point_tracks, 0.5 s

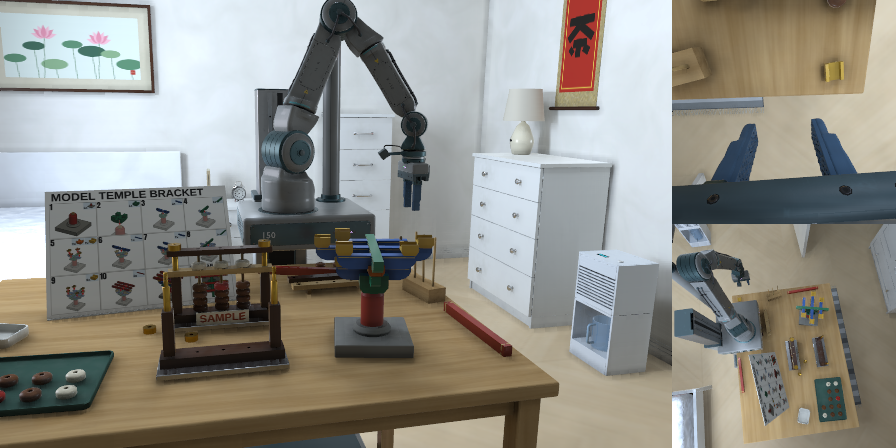R 214 -55 1568, -1 98 20, -28 -19 94, 49. Base. Camera 1217, 1 -98 -20
0: (412.2, 161.2, 1.544)
1: (415.6, 205.7, 1.535)
2: (405.7, 201.8, 1.600)
base: (0.000, 0.000, 0.000)

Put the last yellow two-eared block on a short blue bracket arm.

0: (398.8, 178.7, 1.626)
1: (402.1, 220.9, 1.620)
2: (392.9, 216.8, 1.681)
